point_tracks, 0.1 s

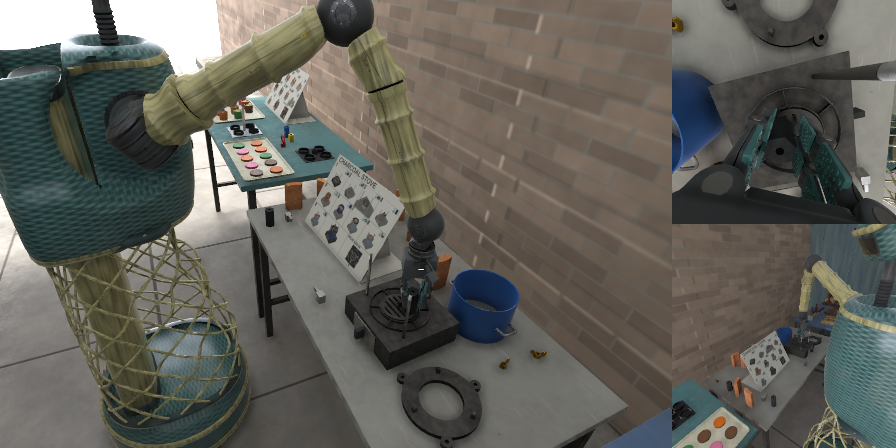R 205 194 1098, -2 84 54, -100 -4 2, 31. Base. Camera 892, 3 -84 -54
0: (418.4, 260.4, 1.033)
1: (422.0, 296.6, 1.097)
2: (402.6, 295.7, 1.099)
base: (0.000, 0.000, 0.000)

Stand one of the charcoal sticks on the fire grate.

0: (418.4, 261.2, 1.034)
1: (423.9, 297.5, 1.098)
2: (400.8, 296.4, 1.100)
